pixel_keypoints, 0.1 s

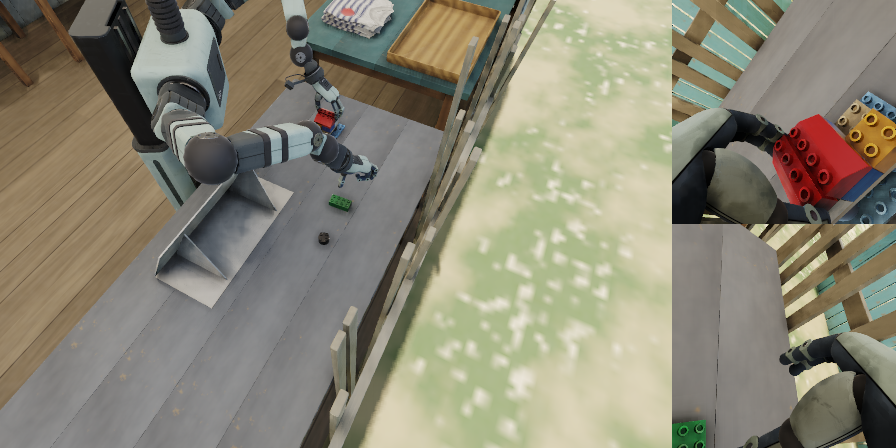R 55 -124 1032, -1 52 86, 92 -32 20, 78, tips 13 -6 104, 20 85 105, 5 85 105, -8 34 55. L -28 -377 1248, -1 52 86, -88 -41 24, 57, tips 13 -6 104, 20 -76 105, 5 -76 105, -9 -36 47. Base. Camera 945, 1 -52 -86

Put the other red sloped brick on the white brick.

R521388500502441499535424501t500500500i500501500m500500500r500500499 L490289502483329500499338503t502466493i499517499m500519497r500500500 B500500500
